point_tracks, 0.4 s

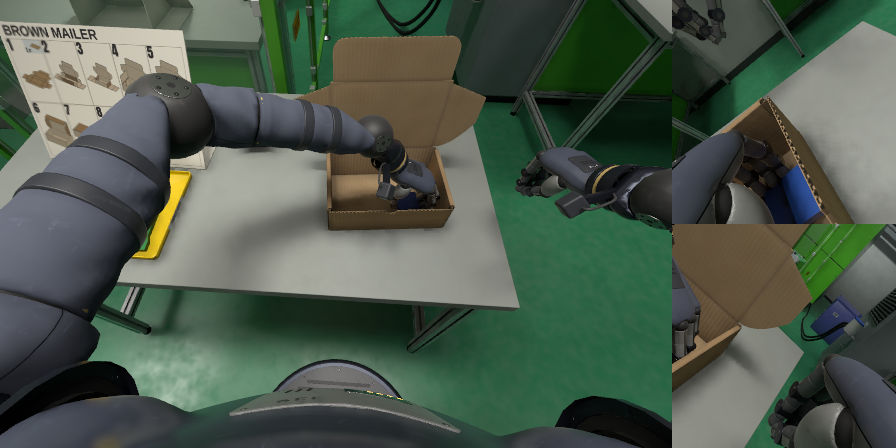R 360 -67 569, -3 30 95, -17 -94 29, 0, tips 14 45 123, 20 52 125, 4 50 125, -13 51 121, -28 53 109. L 166 -37 681, -1 53 85, -100 0 -1, 45, tips 15 -20 124, 21 -79 125, 4 -79 125, -12 -77 122, -27 -75 109. Camera 1385, 0 -53 -85
0: (574.6, 155.3, 0.454)
1: (526.1, 192.7, 0.566)
2: (522.3, 183.2, 0.571)
3: (0.014, 0.045, 0.123)
4: (0.020, 0.052, 0.125)
5: (0.004, 0.050, 0.125)
6: (-0.013, 0.051, 0.121)
7: (-0.028, 0.053, 0.109)
10: (421.4, 171.3, 0.579)
11: (393.8, 206.7, 0.681)
12: (422.2, 206.9, 0.682)
13: (0.015, -0.020, 0.124)
14: (0.021, -0.079, 0.125)
15: (0.004, -0.079, 0.125)
16: (-0.012, -0.077, 0.122)
17: (-0.027, -0.075, 0.109)

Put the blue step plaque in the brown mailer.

0: (574.5, 155.3, 0.454)
1: (526.0, 192.7, 0.566)
2: (522.3, 183.2, 0.571)
3: (0.017, 0.059, 0.117)
4: (0.020, 0.043, 0.122)
5: (0.004, 0.047, 0.123)
7: (-0.028, 0.054, 0.109)
10: (421.6, 172.9, 0.583)
11: (397.7, 208.0, 0.685)
12: (419.5, 208.0, 0.685)
13: (0.016, -0.038, 0.120)
14: (0.021, -0.067, 0.123)
15: (0.004, -0.074, 0.124)
16: (-0.012, -0.076, 0.121)
